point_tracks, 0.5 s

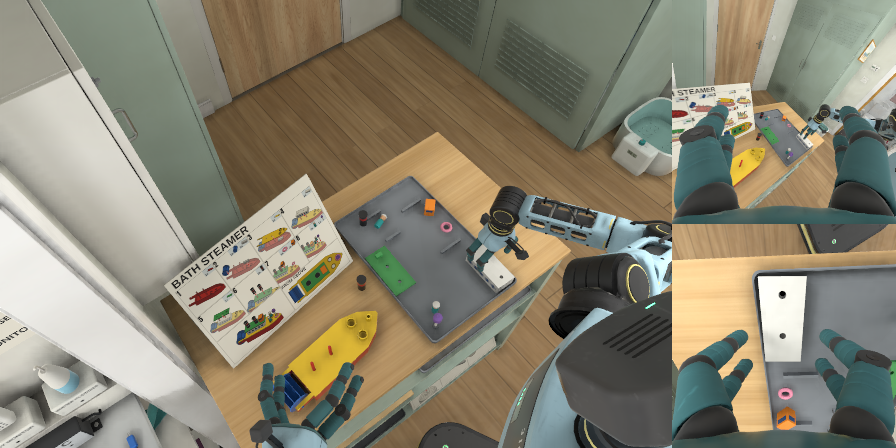R 394 76 1293, 6 52 85, -83 50 -24, 74, tips 19 -45 131, 19 45 131, -19 44 132, -19 -45 131. L -37 227 743, 21 -73 65, 89 -12 -43, 112, tips 19 66 131, 19 -66 131, -19 -66 131, -19 66 131. Base. Camera 1241, -6 -53 -85
0: (498.1, 228.5, 1.191)
1: (502.0, 243.2, 1.305)
2: (474.3, 262.0, 1.282)
3: (0.019, -0.045, 0.131)
4: (0.019, 0.045, 0.131)
5: (-0.019, 0.044, 0.132)
6: (-0.019, -0.045, 0.131)
10: (287.6, 460.9, 0.665)
11: (350.4, 377.1, 0.715)
12: (272.5, 376.4, 0.772)
13: (0.019, 0.066, 0.131)
14: (0.019, -0.066, 0.131)
15: (-0.019, -0.066, 0.131)
16: (-0.019, 0.066, 0.131)
base: (0.000, 0.000, 0.000)

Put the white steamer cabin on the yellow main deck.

0: (494.8, 237.2, 1.227)
1: (498.8, 250.7, 1.341)
2: (471.7, 269.2, 1.318)
5: (-0.019, 0.045, 0.131)
10: (287.6, 461.0, 0.665)
11: (350.4, 377.1, 0.715)
12: (272.5, 376.4, 0.772)
